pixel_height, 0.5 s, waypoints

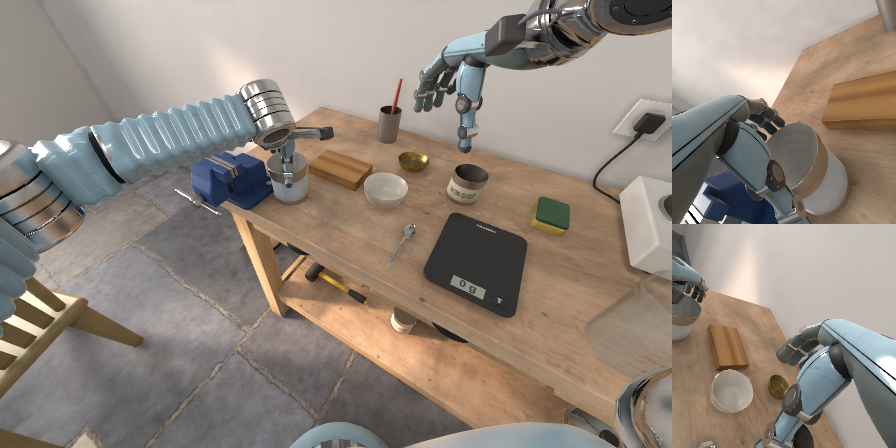R 165 184 391, 0 100 0, -21 0 98, 108, tips 16 23 126, 25 155 127, 7 155 127, -11 156 122, -28 156 103. L -118 355 521, 0 100 -4, 21 -4 -98, 108, tips 15 -19 125, 26 -169 121, 6 -172 125, -12 -166 120, -28 -155 104. Camera 458, 0 73 68, 100 0 0

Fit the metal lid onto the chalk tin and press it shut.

R441119275 L281139189500500500499t500500501i500500499m500500500r500500500l500500500
